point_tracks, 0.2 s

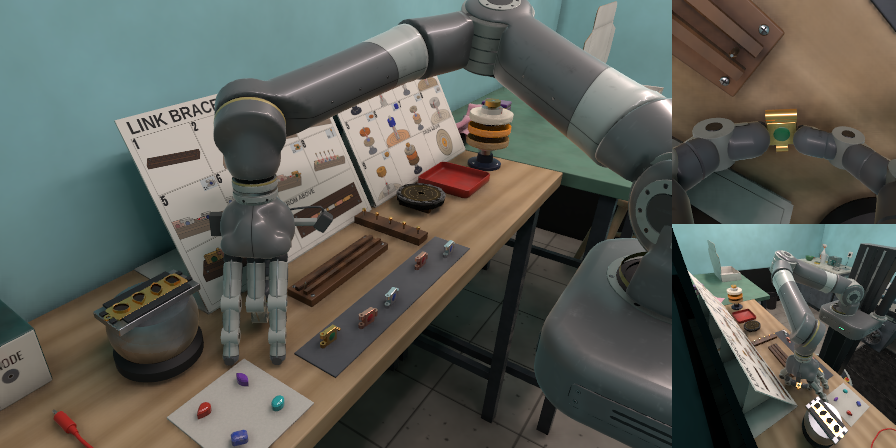R -106 123 752, 0 91 42, 0 42 -91, 16, tips 0 -22 157, 30 107 170, 0 17 160, -30 107 170. Camera 473, 0 -88 -48
0: (257.8, 233.1, 0.701)
1: (264.9, 298.9, 0.768)
2: (261.9, 312.7, 0.736)
3: (0.000, -0.022, 0.157)
4: (0.030, 0.107, 0.170)
5: (0.000, 0.017, 0.160)
6: (-0.030, 0.107, 0.170)

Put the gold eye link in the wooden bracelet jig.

0: (257.7, 233.8, 0.702)
1: (264.3, 301.8, 0.763)
2: (262.6, 309.9, 0.744)
3: (0.000, -0.020, 0.156)
4: (0.030, 0.101, 0.173)
5: (0.000, 0.013, 0.158)
6: (-0.030, 0.104, 0.172)
